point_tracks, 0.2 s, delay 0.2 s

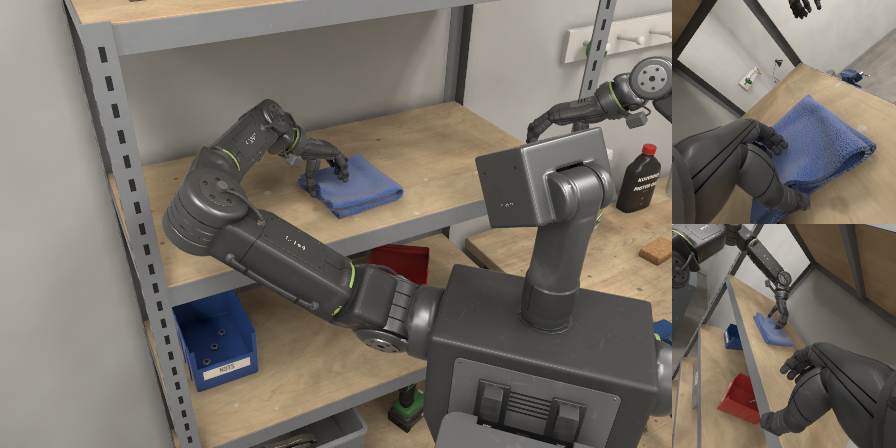R 382 -126 1097, -18 77 61, -91 -37 19, 53, tips 12 6 104, 17 72 105, 3 72 105, -10 72 102, -23 74 92. L -14 -80 1219, 16 76 63, -81 46 -36, 59, tips 12 -2 105, 18 -75 107, 4 -73 106, -12 -75 103, -25 -76 91. Camera 2010, -1 -83 -55
0: (578.9, 91.1, 1.023)
1: (570.5, 159.2, 1.090)
2: (530.4, 145.0, 1.104)
3: (0.012, 0.006, 0.104)
4: (0.017, 0.072, 0.105)
5: (0.003, 0.072, 0.105)
6: (-0.010, 0.072, 0.102)
7: (-0.023, 0.074, 0.092)
10: (317.1, 130.5, 1.144)
11: (311.1, 191.5, 1.205)
12: (344.0, 174.0, 1.233)
13: (0.012, -0.002, 0.105)
14: (0.018, -0.075, 0.107)
15: (0.004, -0.073, 0.106)
16: (-0.012, -0.075, 0.103)
17: (-0.025, -0.076, 0.091)

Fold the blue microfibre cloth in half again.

10: (315.6, 128.8, 1.141)
11: (308.1, 190.8, 1.201)
12: (344.1, 171.7, 1.231)
13: (0.012, 0.001, 0.104)
14: (0.018, -0.079, 0.106)
15: (0.004, -0.079, 0.105)
16: (-0.010, -0.079, 0.103)
17: (-0.024, -0.079, 0.090)
